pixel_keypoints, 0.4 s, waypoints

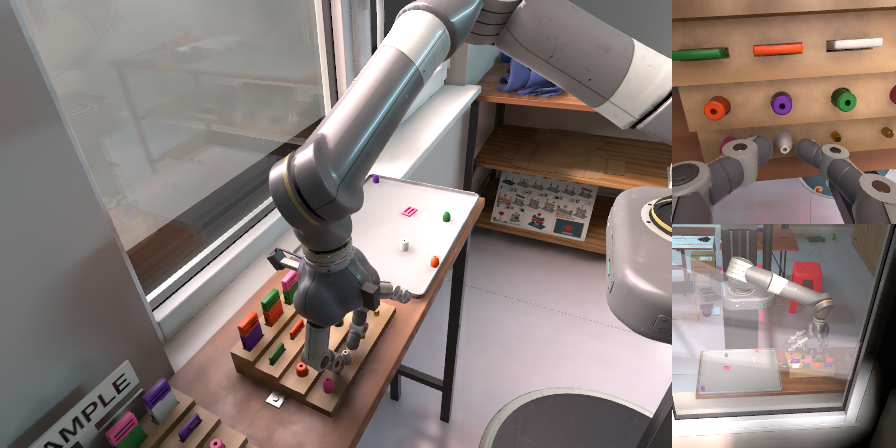R 12 179 642, 11 79 60, 58 -54 61, 19, tips 0 -22 176, 30 122 159, 0 20 178, -30 123 158. Camera 552, -8 -82 -56

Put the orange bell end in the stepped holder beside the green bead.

R497576476497684476515651482t500500500i500503497m500499500r500502499
